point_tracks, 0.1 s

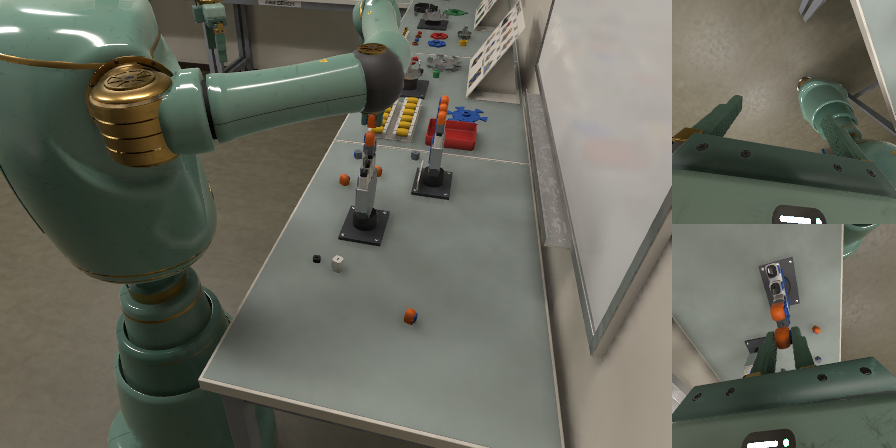R 78 -226 1019, 0 79 61, -97 -15 20, 21. L -315 -461 1255, 0 79 61, 42 56 -72, 110. Base. Camera 711, 0 -79 -61
0: (373.7, 62.8, 0.946)
1: (380.6, 119.4, 1.015)
2: (361.7, 117.3, 1.023)
10: (209.0, 0.7, 1.181)
11: (222.3, 56.9, 1.208)
12: (210.7, 42.5, 1.301)
base: (0.000, 0.000, 0.000)

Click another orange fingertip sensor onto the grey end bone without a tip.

0: (374.0, 71.0, 0.956)
1: (375.7, 125.9, 1.028)
2: (366.5, 124.8, 1.032)
10: (209.1, 0.7, 1.181)
11: (222.4, 57.0, 1.208)
12: (210.7, 42.6, 1.301)
